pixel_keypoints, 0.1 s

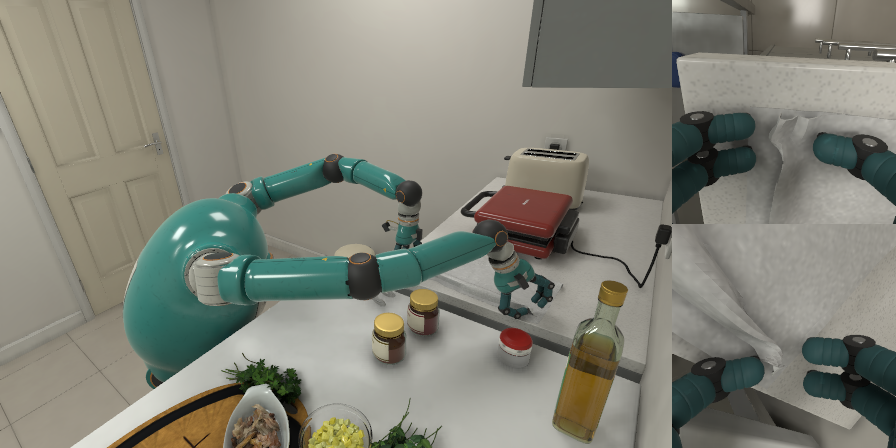R 469 203 897, 57 75 33, 81 -58 -8, 22, tips 0 -21 130, 12 19 130, -12 19 130. L 216 127 1133, 7 90 43, 63 -37 68, 34, tips 0 26 129, 12 -25 131, -12 -24 130. Camera 614, -7 -90 -43

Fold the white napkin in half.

R674565493686627494704609493t500500500i500500500m500500500 L571501495575548498565561493t500500500i500500500m500499500
